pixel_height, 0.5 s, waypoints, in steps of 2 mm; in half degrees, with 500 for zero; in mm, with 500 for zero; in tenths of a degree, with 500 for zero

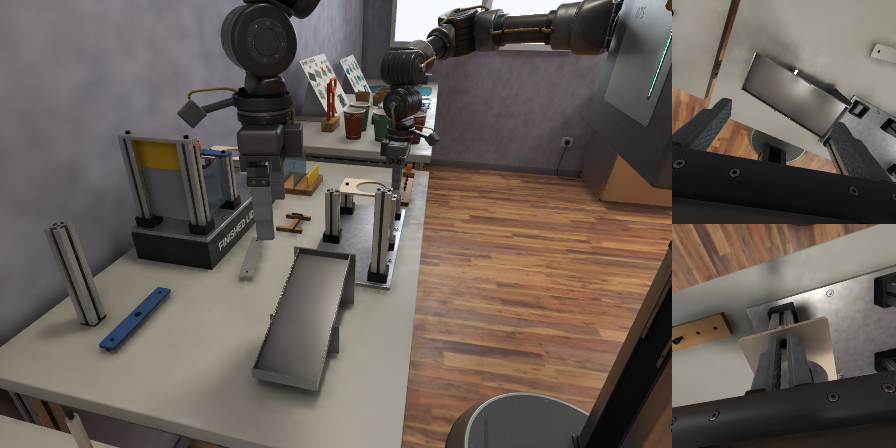R 161 394 962, 0 100 0, -29 0 -96, 9. L -86 234 480, 0 100 0, -1 0 100, 110. Base. Camera 1301, 0 47 88, 100 -1 0

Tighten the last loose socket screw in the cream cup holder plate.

R395183454500501500491 L271208534 B500500500
